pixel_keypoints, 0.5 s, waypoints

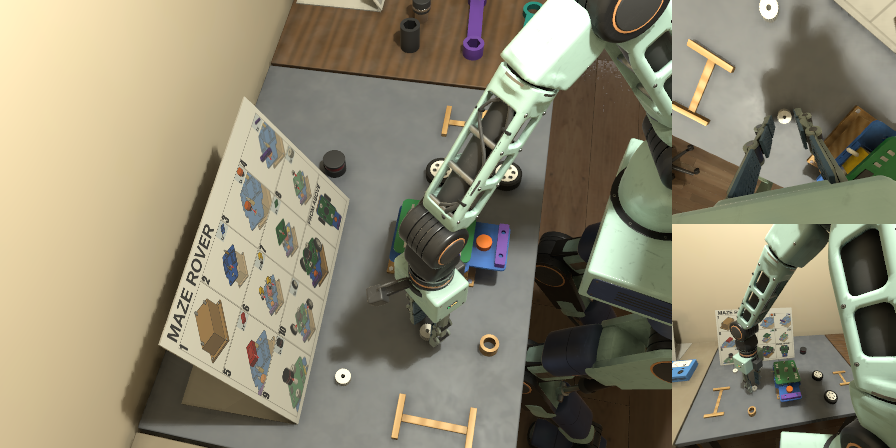R 146 159 1182, 8 52 85, -58 -67 47, 36. Base. Camera 1140, -8 -52 -85

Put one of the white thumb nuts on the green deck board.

R593604511601673511579634510 B500500500
